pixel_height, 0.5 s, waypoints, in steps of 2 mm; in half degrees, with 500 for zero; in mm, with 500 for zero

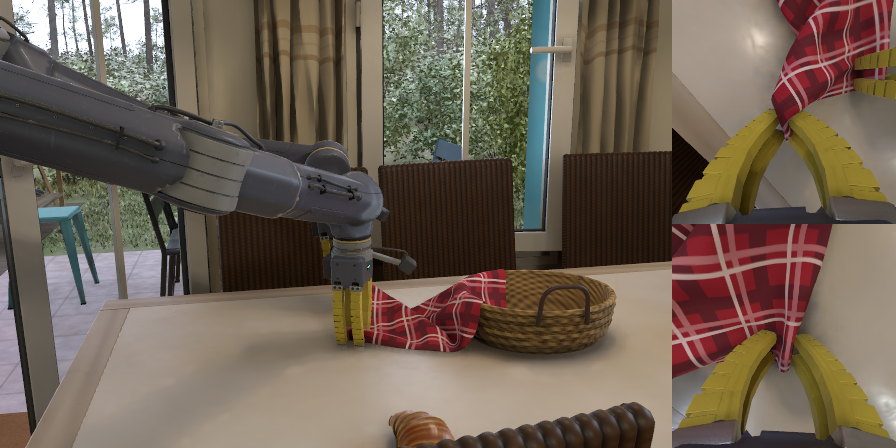R 22 449 1074, 0 100 0, -25 0 -97, 20. L 14 412 1235, 15 97 -19, -27 -15 -95, 0. Camera 1225, 0 22 97, 100 2 0

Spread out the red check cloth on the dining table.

R353335388499501500494 L346290404500500500499
